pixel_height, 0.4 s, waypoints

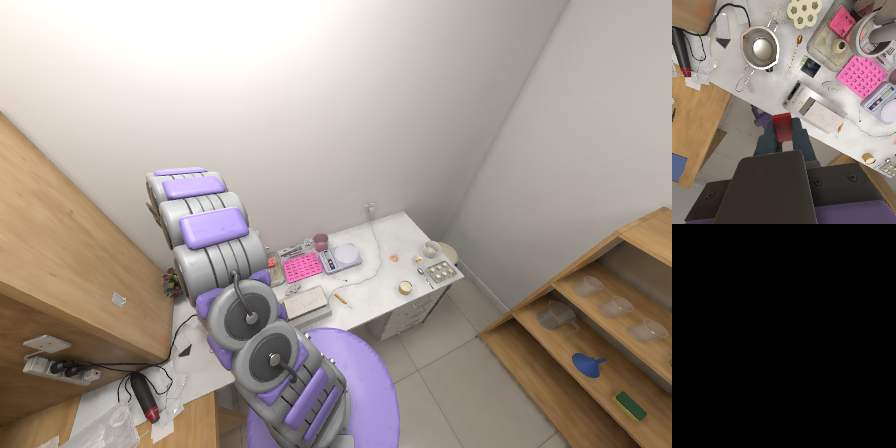R -409 678 418, 2 100 -1, 41 0 91, 24. Base. Head -89 46. Camera 1130, 0 72 70, 100 0 0

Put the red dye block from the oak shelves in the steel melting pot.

R210292309501489502476 B500500500
